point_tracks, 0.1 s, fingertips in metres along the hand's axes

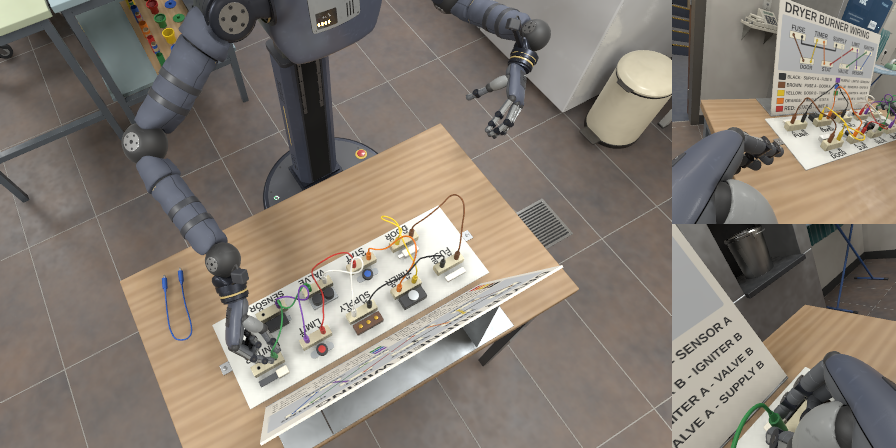R -136 272 1073, 75 59 30, -51 81 -29, 1, tips 15 36 124, 16 59 126, 7 44 68, -10 41 61, -22 40 55. L 352 -271 1240, -74 52 43, -27 -81 53, 96, tips 15 12 123, 21 -106 124, 4 -106 125, -13 -107 122, -28 -104 102. Camera 1131, -4 -46 -89
0: (224.1, 322.2, 1.037)
1: (273.3, 348.0, 1.076)
2: (267.9, 356.6, 1.070)
3 thumb: (0.015, 0.036, 0.124)
4 index: (0.016, 0.059, 0.126)
5 middle: (0.007, 0.044, 0.068)
6 ring: (-0.010, 0.041, 0.061)
7 little: (-0.022, 0.040, 0.055)
10: (523.6, 80.0, 1.189)
11: (469.8, 95.6, 1.271)
12: (489.6, 128.6, 1.209)
13 thumb: (0.015, 0.012, 0.123)
14 index: (0.021, -0.106, 0.124)
15 middle: (0.004, -0.106, 0.125)
16 ring: (-0.013, -0.107, 0.122)
17 little: (-0.028, -0.104, 0.102)

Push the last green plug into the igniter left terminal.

0: (223.6, 323.0, 1.039)
1: (272.7, 348.7, 1.078)
2: (267.3, 357.2, 1.073)
3 thumb: (0.017, 0.041, 0.123)
4 index: (0.017, 0.054, 0.124)
10: (523.5, 79.9, 1.189)
11: (469.7, 95.7, 1.271)
12: (489.6, 128.6, 1.209)
